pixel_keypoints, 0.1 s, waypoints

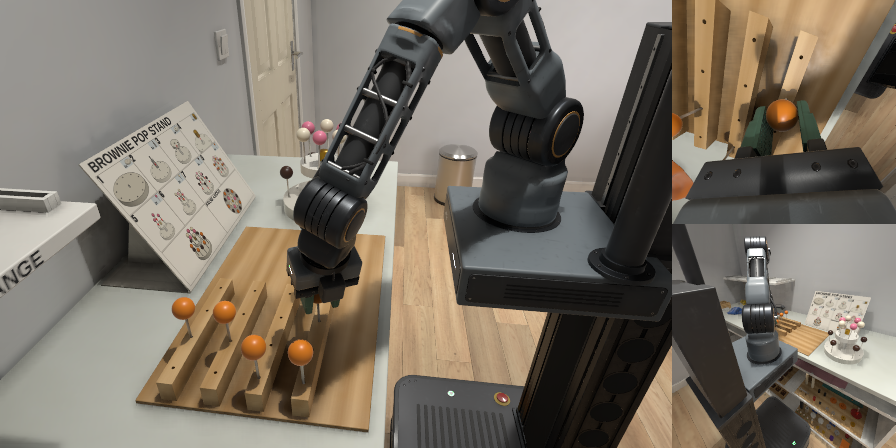R -26 114 668, -10 68 72, 94 -18 30, 32. Base. Camera 539, -1 -86 -50

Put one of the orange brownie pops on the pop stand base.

R489532498468611500497600497 B500500500
